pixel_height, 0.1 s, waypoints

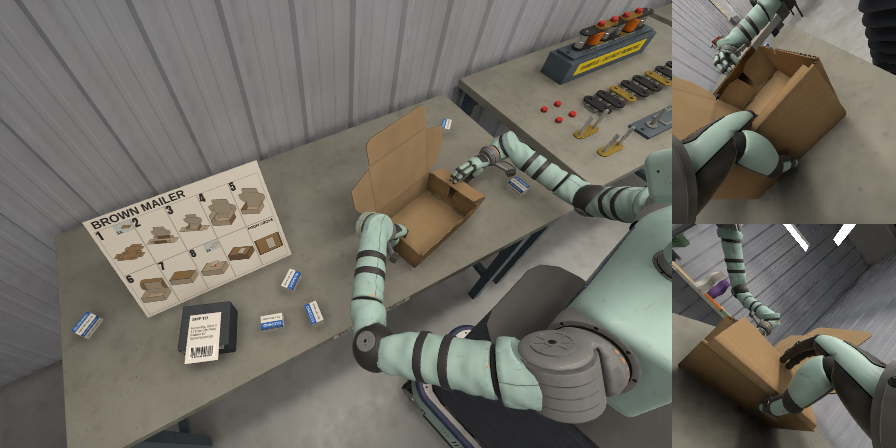R 372 822 710, -63 68 -37, -59 -73 -35, 55, tips 12 5 105, 18 73 105, 4 73 105. L 160 878 514, -2 100 -1, -74 -2 -67, 3, tips 13 -30 104, 17 -46 104, 4 -46 103. Base. Camera 896, -1 83 56, 100 2 0

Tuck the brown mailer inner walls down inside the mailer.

R457181075500500500499t500500500i500500500m500499500 L394244018501500499497t505469483i499518491m500509496 B500500500
